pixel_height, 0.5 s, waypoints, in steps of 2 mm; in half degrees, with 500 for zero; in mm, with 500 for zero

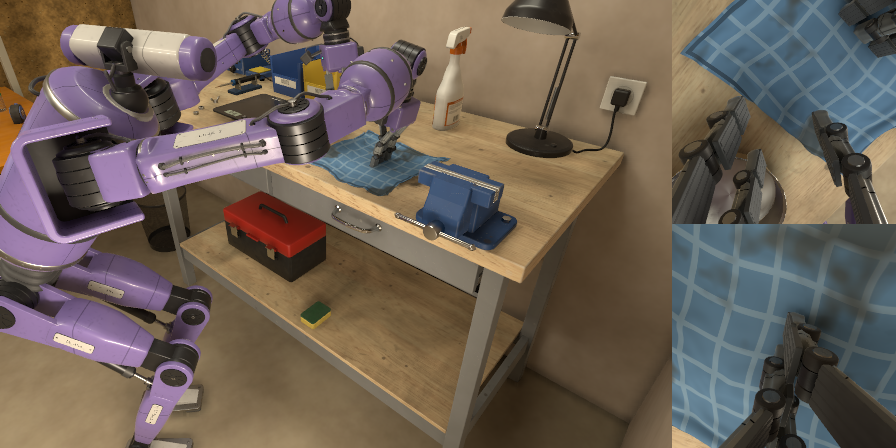R 113 480 1034, -15 98 14, 72 21 -66, 0. L 25 398 1142, 14 99 -10, 19 -13 -97, 51. Camera 1397, 0 55 84, 100 0 0

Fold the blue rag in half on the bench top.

R380158456500500501500 L348122486504460511463
